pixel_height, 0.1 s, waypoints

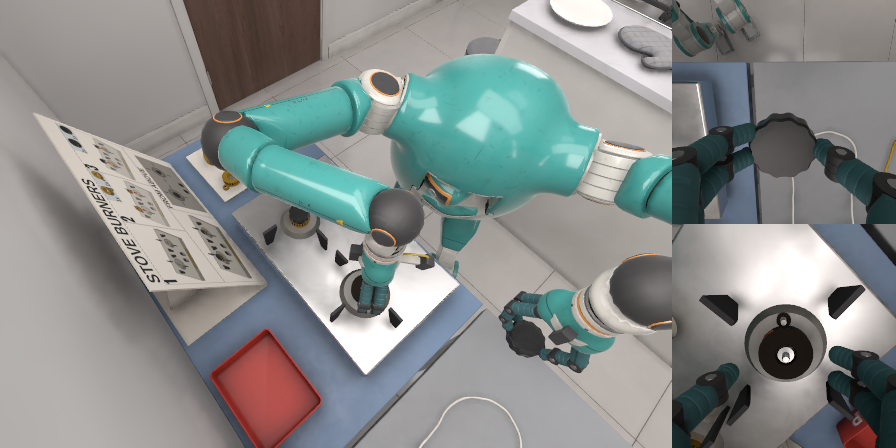R 88 604 214, -1 100 0, -9 0 -100, 75, tips 0 -47 146, 12 45 146, -12 45 147. L 333 555 107, 0 100 0, 61 0 -79, 45, tips 0 32 145, 12 -30 146, -12 -31 146. Base. Camera 721, 4 88 48, 100 -4 0

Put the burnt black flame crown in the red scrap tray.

R367283097500497500501t500500499i500500500m500500500 L530336165500499500485t500480494i500514496m500516496 B500500500
